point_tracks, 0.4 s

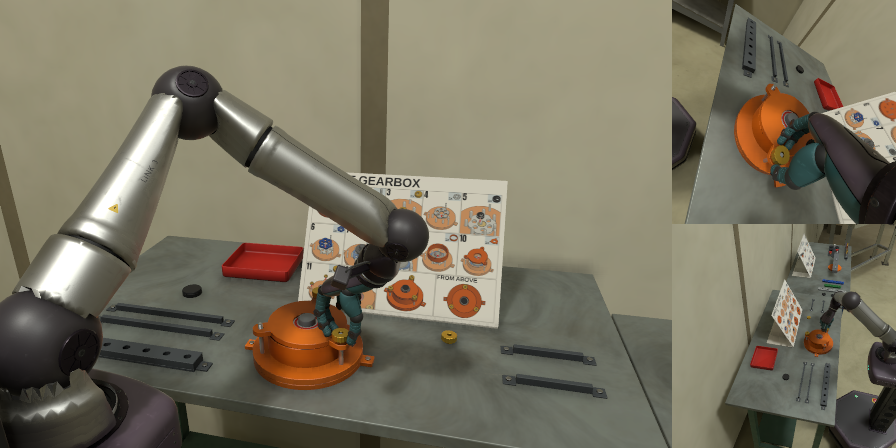R 8 186 901, 3 93 37, -73 -24 65, 31, tips 15 24 125, 23 70 125, 6 70 125, -10 40 66, -22 39 60. Base. Camera 586, -1 -93 -36
0: (338.0, 268.8, 0.857)
1: (350.9, 337.5, 0.884)
2: (328.9, 326.4, 0.917)
3: (0.015, 0.024, 0.125)
4: (0.023, 0.070, 0.125)
5: (0.006, 0.070, 0.125)
6: (-0.010, 0.040, 0.066)
7: (-0.022, 0.039, 0.060)
base: (0.000, 0.000, 0.000)

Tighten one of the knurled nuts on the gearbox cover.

0: (338.8, 268.4, 0.856)
1: (354.6, 333.0, 0.896)
2: (325.0, 330.2, 0.905)
4: (0.023, 0.070, 0.126)
6: (-0.010, 0.041, 0.066)
7: (-0.021, 0.039, 0.060)
